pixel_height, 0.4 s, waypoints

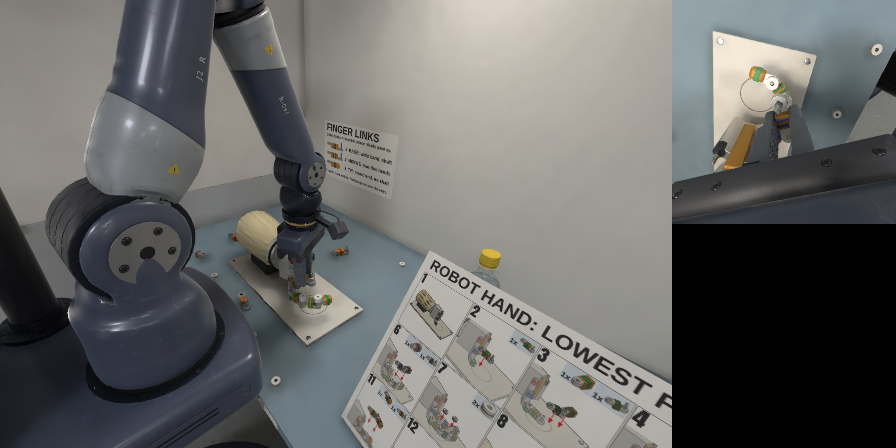R -55 378 499, 0 100 1, -34 1 -94, 15. Base. Camera 500, 1 46 89, 100 -3 0

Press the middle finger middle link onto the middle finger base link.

R303277119500500500485 B500500500
